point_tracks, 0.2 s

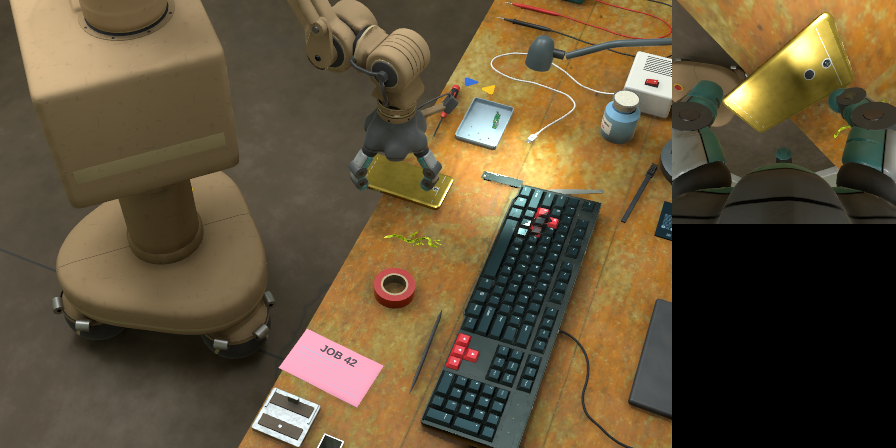R 95 -93 1445, 2 65 76, -3 76 -65, 109, tips 0 -75 119, 52 30 119, -51 30 120. Camera 1080, -2 -66 -75
0: (395.4, 110.5, 1.354)
1: (392.9, 138.2, 1.487)
2: (393.6, 195.0, 1.403)
3: (0.000, -0.075, 0.119)
4: (0.052, 0.030, 0.119)
5: (-0.051, 0.030, 0.120)

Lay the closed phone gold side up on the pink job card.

0: (392.0, 109.6, 1.355)
1: (383.8, 135.4, 1.489)
2: (395.7, 192.9, 1.408)
3: (0.000, -0.076, 0.119)
4: (0.051, 0.029, 0.119)
5: (-0.051, 0.030, 0.119)
